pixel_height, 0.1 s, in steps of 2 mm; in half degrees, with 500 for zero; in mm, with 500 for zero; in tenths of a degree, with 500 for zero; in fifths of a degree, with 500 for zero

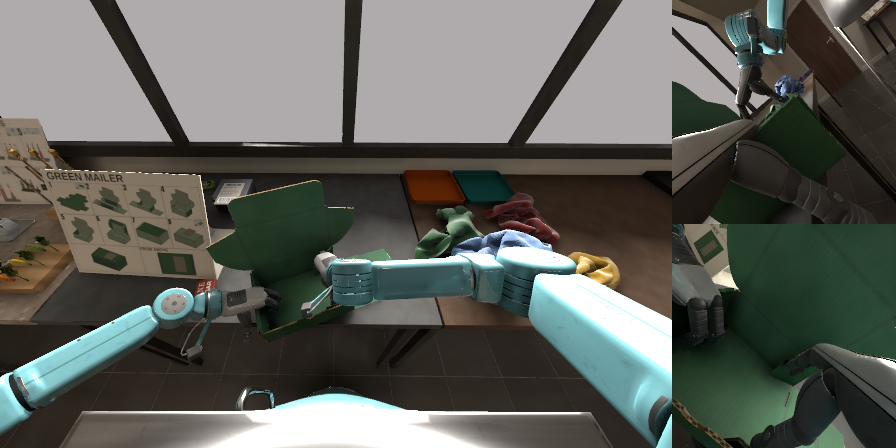R -24 538 269, 0 100 0, -35 0 94, 96, tips 16 -7 122, 21 105 125, 4 106 125. L -164 592 223, 38 91 15, -85 40 -34, 59, tips 61 32 105, 20 -42 115, 5 -43 114. Base. Head 0 49. Camera 1453, 0 75 66, 100 0 0

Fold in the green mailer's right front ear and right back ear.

R326282457500500500500t501499500i500502499m500500500 L273310425500500500501t499501500i500499501m500500500 B500500500 E501500
